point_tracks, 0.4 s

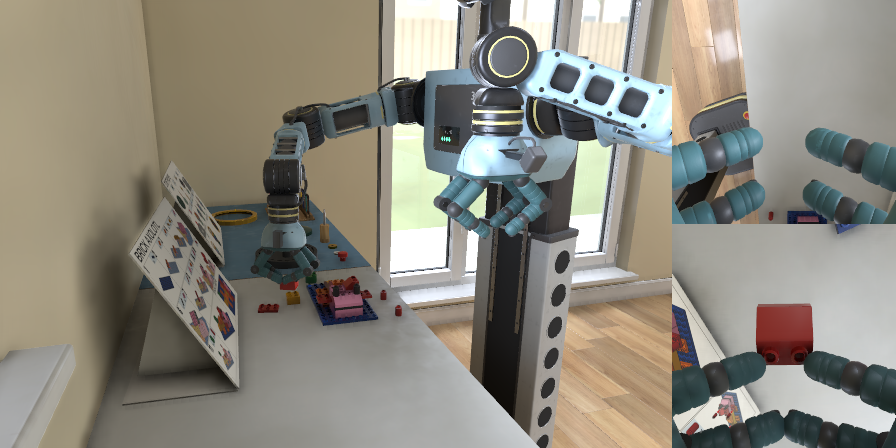R -101 126 993, 0 98 18, 99 3 -16, 20, tips 19 -17 109, 19 19 109, -19 7 104, -19 -7 104. L 198 19 644, 1 97 26, -98 7 -20, 22, tips 19 19 109, 19 -19 109, -19 -19 109, -19 19 109. Base. Camera 511, -1 -96 -27
0: (282.7, 227.0, 0.971)
1: (274.4, 285.7, 0.996)
2: (293.7, 286.7, 0.990)
3: (0.019, -0.017, 0.109)
4: (0.019, 0.019, 0.109)
5: (-0.019, 0.007, 0.104)
6: (-0.019, -0.007, 0.104)
10: (494.7, 143.8, 0.612)
11: (473.3, 238.7, 0.639)
12: (503.1, 236.2, 0.648)
13: (0.019, 0.019, 0.109)
14: (0.019, -0.019, 0.109)
15: (-0.019, -0.019, 0.109)
16: (-0.019, 0.019, 0.109)
base: (0.000, 0.000, 0.000)

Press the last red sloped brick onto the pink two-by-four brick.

0: (283.0, 227.2, 0.970)
1: (278.2, 286.2, 0.994)
2: (290.3, 286.8, 0.990)
3: (0.019, -0.009, 0.104)
4: (0.019, 0.006, 0.101)
5: (-0.019, 0.006, 0.104)
6: (-0.019, -0.006, 0.103)
10: (495.6, 144.5, 0.611)
11: (474.0, 239.5, 0.638)
12: (504.0, 237.0, 0.647)
base: (0.005, 0.050, -0.165)
